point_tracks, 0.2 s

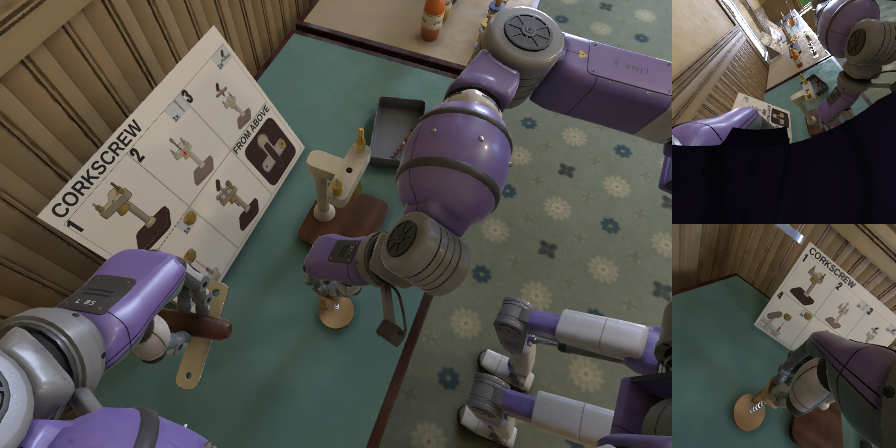R -3 96 593, 3 47 88, -90 -37 22, 9, tips 16 36 124, 24 59 125, 6 59 125, -10 40 61. L -147 95 385, 3 47 88, -14 88 -46, 16, tips 15 -31 124, 25 -61 125, 5 -62 125, -10 -43 56. Camera 702, -3 -47 -88
0: (329.6, 255.2, 0.487)
1: (341.4, 290.4, 0.590)
2: (324.3, 282.8, 0.596)
3: (0.016, 0.036, 0.124)
4: (0.024, 0.059, 0.125)
5: (0.006, 0.059, 0.125)
6: (-0.010, 0.040, 0.061)
10: (123.1, 278.1, 0.279)
11: (179.5, 338.7, 0.377)
12: (191.1, 302.7, 0.394)
13: (0.015, -0.031, 0.124)
14: (0.025, -0.061, 0.125)
15: (0.005, -0.062, 0.125)
16: (-0.010, -0.043, 0.056)

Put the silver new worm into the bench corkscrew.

0: (329.8, 253.4, 0.482)
1: (339.0, 288.1, 0.586)
2: (327.0, 282.7, 0.591)
3: (0.016, 0.050, 0.119)
4: (0.022, 0.051, 0.122)
5: (0.006, 0.052, 0.121)
6: (-0.010, 0.040, 0.059)
10: (123.0, 277.8, 0.279)
11: (181.9, 331.0, 0.380)
12: (188.8, 309.6, 0.390)
13: (0.018, -0.062, 0.110)
14: (0.021, -0.044, 0.118)
15: (0.005, -0.048, 0.118)
